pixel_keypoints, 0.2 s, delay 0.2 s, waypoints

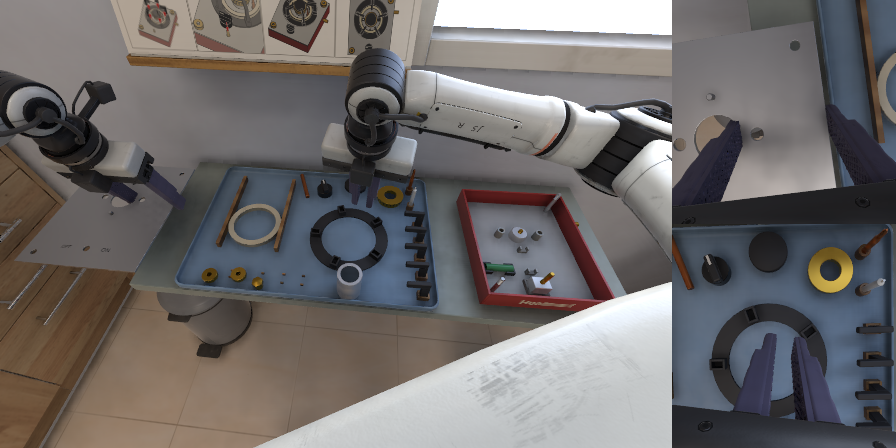R 52 -49 566, 3 39 92, 96 24 -13, 16. L -351 -46 581, 3 35 94, 100 8 -6, 81. Base. Head -20 52. Camera 518, 0 -62 -79

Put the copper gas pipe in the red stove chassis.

R502404526494447525509448533 L275415496342465498298460497 B500500500 E500500
